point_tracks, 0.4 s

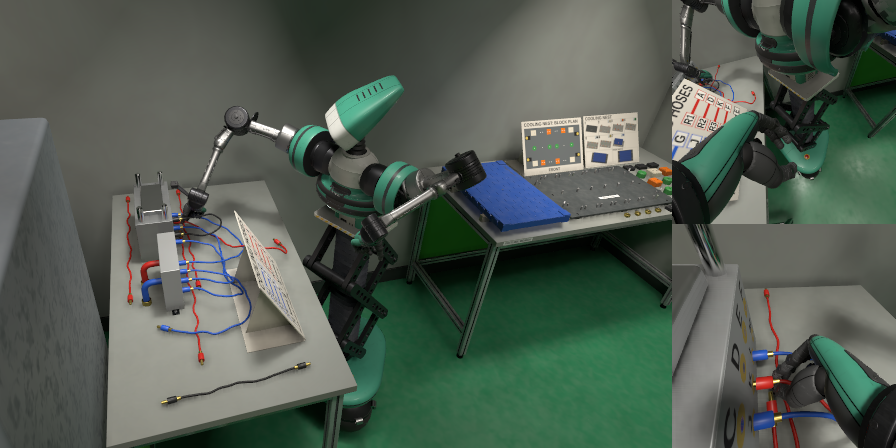R -625 -19 2058, -56 71 43, 14 -43 89, 5, tips 13 31 124, 24 48 125, 6 55 127, -10 41 62, -22 40 56. L 126 94 1575, 31 70 64, 51 44 -74, 29, tips 15 -25 124, 24 -69 125, 7 -68 125, -10 -40 66, -21 -39 60. Base. Camera 2093, 8 -82 -56
0: (195.9, 197.0, 2.006)
1: (181.7, 219.6, 2.046)
2: (184.2, 217.0, 2.069)
3: (0.013, 0.031, 0.124)
4: (0.024, 0.048, 0.125)
5: (0.006, 0.055, 0.127)
6: (-0.010, 0.041, 0.062)
7: (-0.022, 0.040, 0.056)
10: (364.5, 226.0, 1.499)
11: (379.3, 256.6, 1.557)
12: (370.5, 249.0, 1.593)
13: (0.015, -0.025, 0.124)
14: (0.024, -0.069, 0.125)
15: (0.007, -0.068, 0.125)
16: (-0.010, -0.040, 0.066)
17: (-0.021, -0.039, 0.060)
base: (0.000, 0.000, 0.000)

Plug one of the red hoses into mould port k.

0: (196.3, 197.9, 2.008)
1: (181.7, 221.2, 2.042)
2: (185.5, 217.2, 2.077)
3: (0.015, 0.030, 0.124)
4: (0.023, 0.064, 0.125)
5: (0.006, 0.063, 0.125)
6: (-0.010, 0.041, 0.065)
7: (-0.022, 0.040, 0.059)
10: (364.6, 226.1, 1.498)
11: (379.5, 256.7, 1.557)
12: (370.6, 249.1, 1.593)
15: (0.007, -0.069, 0.125)
17: (-0.021, -0.040, 0.059)
